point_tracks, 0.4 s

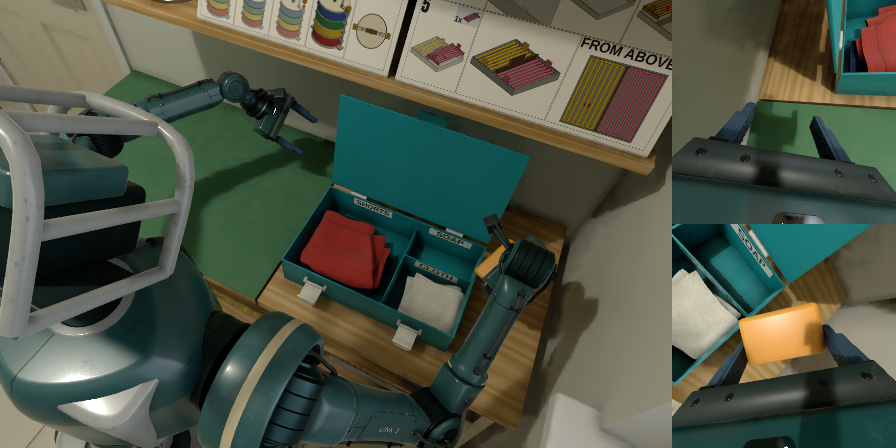R 338 89 872, 22 14 96, 73 -68 -7, 98. L -78 -222 1099, 72 39 57, -41 91 -11, 77. Base. Camera 1679, 1 -58 -82
0: (517.4, 265.2, 0.756)
1: (484.3, 288.4, 0.876)
2: (529.2, 247.9, 0.868)
10: (264.2, 107.5, 1.031)
11: (295.2, 151.1, 1.094)
12: (311.5, 116.5, 1.105)
base: (0.000, 0.000, 0.000)

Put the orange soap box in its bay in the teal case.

0: (501.1, 259.1, 0.762)
1: (466.1, 277.4, 0.884)
2: (518.1, 252.0, 0.872)
10: (264.2, 107.5, 1.030)
11: (295.2, 151.1, 1.093)
12: (311.5, 116.5, 1.104)
